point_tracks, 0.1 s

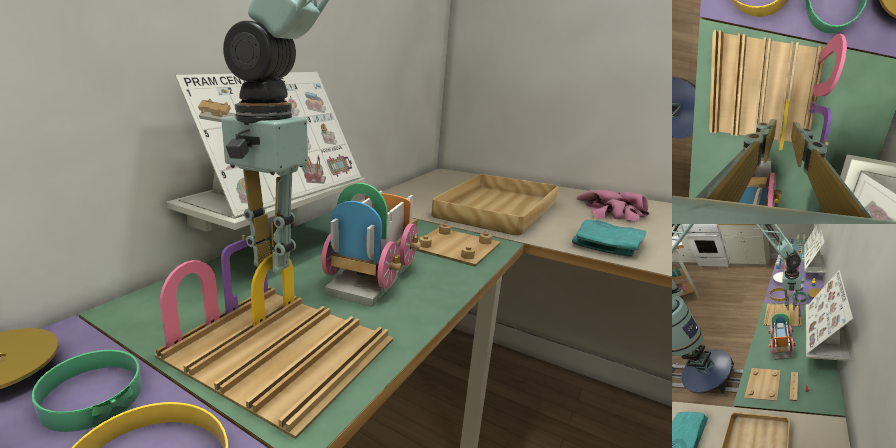R -116 54 808, 0 94 34, -82 -19 53, 32. Base. Camera 462, 0 -94 -34
0: (266.8, 188.3, 0.767)
1: (281.3, 256.5, 0.794)
2: (259.6, 249.8, 0.821)
base: (0.000, 0.000, 0.000)

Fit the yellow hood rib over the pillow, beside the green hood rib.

0: (266.9, 188.3, 0.767)
1: (274.4, 254.4, 0.802)
2: (266.1, 251.8, 0.813)
